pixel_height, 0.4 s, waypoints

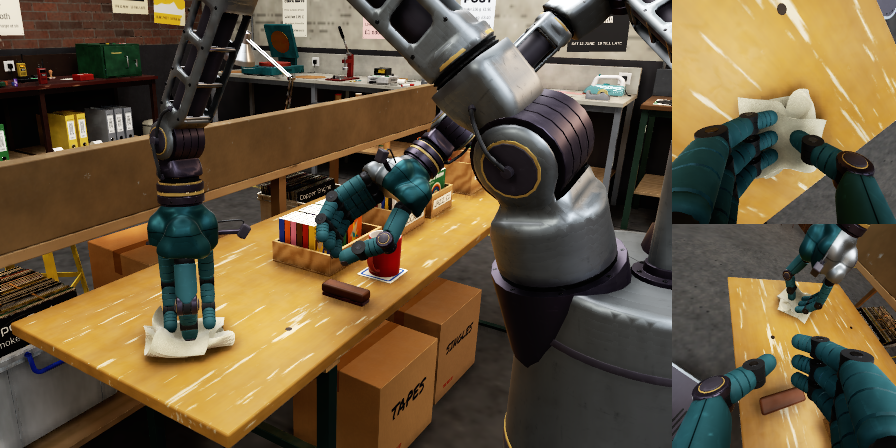R 16 435 1108, -68 64 -35, -63 -26 73, 25, tips 0 -28 232, 37 25 235, 0 25 234, -37 25 235. L -273 544 978, 2 99 -12, 23 -12 -97, 19, tips 0 24 231, 37 -23 234, 0 -23 234, -37 -23 234. Camera 580, 0 33 94, 100 -1 0

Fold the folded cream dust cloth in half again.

R340245145t500500500i500501500m500501500r500500500 L186325035500472499501t500501500i500500500m500500500r500500500
